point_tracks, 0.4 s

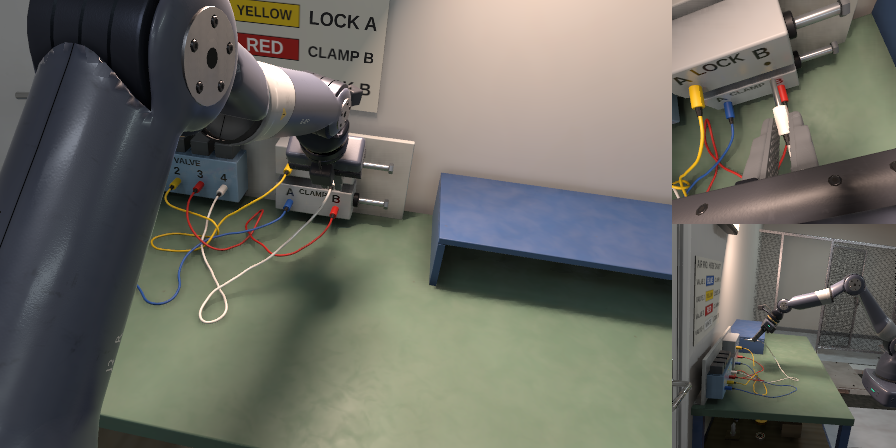R -7 -71 834, 7 35 93, 98 16 -14, 13. Base. Camera 555, 6 -83 -56
0: (324.2, 144.6, 0.722)
1: (321.4, 178.9, 0.836)
2: (340.4, 181.8, 0.831)
base: (0.000, 0.000, 0.000)

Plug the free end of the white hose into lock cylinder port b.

0: (325.0, 151.5, 0.739)
1: (325.6, 184.4, 0.852)
2: (337.2, 186.2, 0.850)
